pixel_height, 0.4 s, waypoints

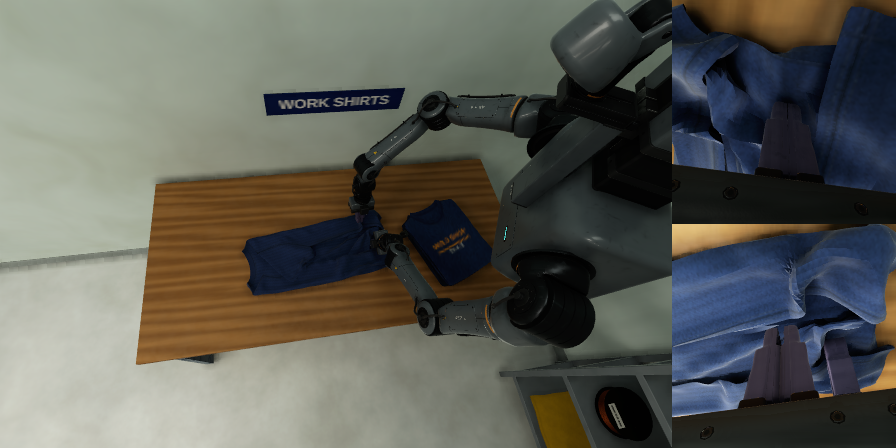R 192 1178 612, 5 98 -20, 97 1 25, 4. L 270 1254 541, -11 90 41, 23 43 -88, 0. Base. Camera 1271, 7 89 44, 100 -8 0

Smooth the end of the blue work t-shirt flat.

R358216111500500500496 L374241012499500500505 B500500500
